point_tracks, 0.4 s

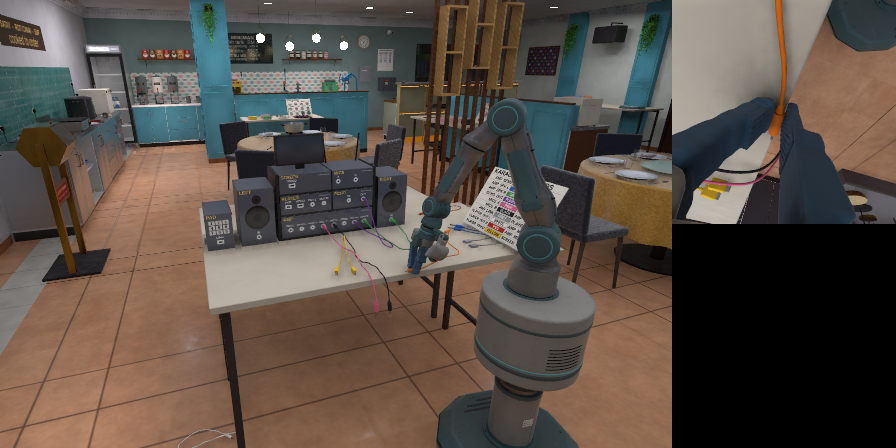R 294 172 1512, -25 92 29, 36 37 -86, 12. Base. Camera 1511, -1 -93 -36
0: (424.0, 239.9, 1.478)
1: (411.7, 267.3, 1.526)
2: (416.2, 271.2, 1.499)
base: (0.000, 0.000, 0.000)

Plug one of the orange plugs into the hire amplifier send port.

0: (423.9, 239.8, 1.479)
1: (411.6, 267.2, 1.527)
2: (416.2, 271.2, 1.500)
